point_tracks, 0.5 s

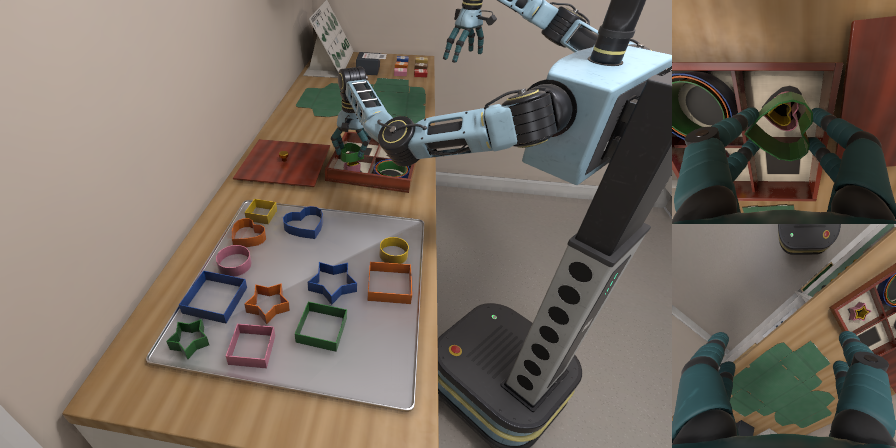R 417 -560 1375, 1 78 63, -78 40 -49, 112, tips 19 -66 131, 19 66 131, -19 66 131, -19 -66 131. L 48 -235 1328, 1 78 62, -96 -16 22, 52, tips 19 34 131, 19 -34 131, -19 -34 131, -19 34 131. Base. Camera 1589, 0 -78 -63
0: (469.6, 11.6, 1.300)
1: (474.8, 47.8, 1.407)
2: (449.5, 55.9, 1.343)
3: (0.019, -0.066, 0.131)
4: (0.019, 0.066, 0.131)
5: (-0.019, 0.066, 0.131)
6: (-0.019, -0.066, 0.131)
10: (350.6, 112.5, 1.253)
11: (339.2, 147.0, 1.336)
12: (361.3, 149.8, 1.320)
13: (0.019, 0.034, 0.131)
14: (0.019, -0.034, 0.131)
15: (-0.019, -0.034, 0.131)
16: (-0.019, 0.034, 0.131)
base: (0.000, 0.000, 0.000)

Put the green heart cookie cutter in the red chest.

0: (469.5, 11.6, 1.300)
1: (474.7, 47.9, 1.407)
2: (449.4, 55.9, 1.343)
10: (350.6, 116.1, 1.261)
11: (341.3, 150.4, 1.343)
12: (358.6, 152.6, 1.331)
13: (0.019, 0.030, 0.130)
14: (0.019, -0.028, 0.130)
15: (-0.019, -0.029, 0.130)
16: (-0.019, 0.027, 0.130)
